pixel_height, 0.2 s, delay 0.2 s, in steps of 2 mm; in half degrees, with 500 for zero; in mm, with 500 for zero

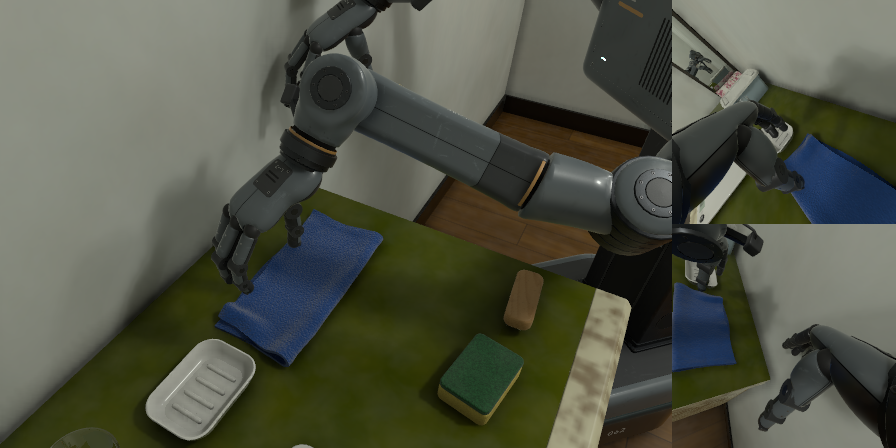R -7 408 760, 0 100 0, -97 0 -25, 96, tips 17 -13 122, 29 106 124, 6 107 125, -18 107 121. L -94 478 478, -1 100 -1, 79 1 61, 72, tips 17 -3 124, 28 -91 124, 6 -92 125, -16 -91 122. Camera 1320, -1 67 74, 100 1 0

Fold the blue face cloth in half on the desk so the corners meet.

R334089456500500500500 L315265437501527499524t500516498i502485500m500485500r498484499
